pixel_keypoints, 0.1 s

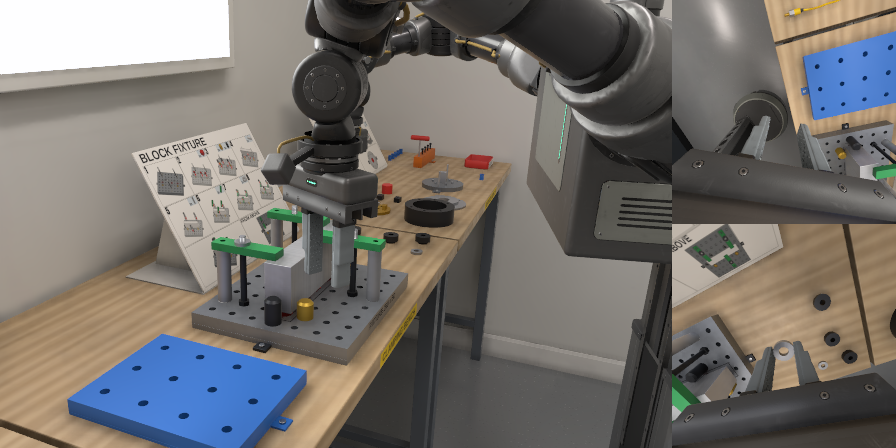R 20 -93 1400, -3 95 32, 56 -25 79, 27. L -11 52 705, -3 95 31, -64 -26 72, 39. Base. Camera 514, 3 -95 -32

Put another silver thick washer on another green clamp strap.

R501334463495418467503414461 L492414499474554499506578499 B500500500
